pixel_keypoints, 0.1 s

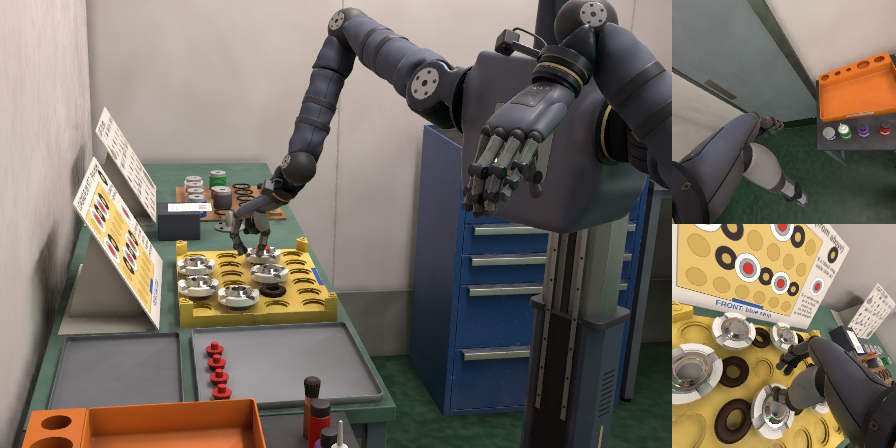R -186 57 1904, -4 96 28, -91 -15 39, 25, tips 15 27 125, 24 67 126, 6 67 126, -10 41 65, -22 39 59. L 200 -33 1033, -3 96 28, 76 -16 63, 96, tips 15 12 123, 21 -106 124, 4 -106 125, -13 -107 122, -28 -104 102. Base. Camera 1524, 3 -96 -28

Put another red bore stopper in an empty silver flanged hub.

R410470474419554473399548475t500500500i500501500m500500500r500499501l500500500 L676305500 B500500500
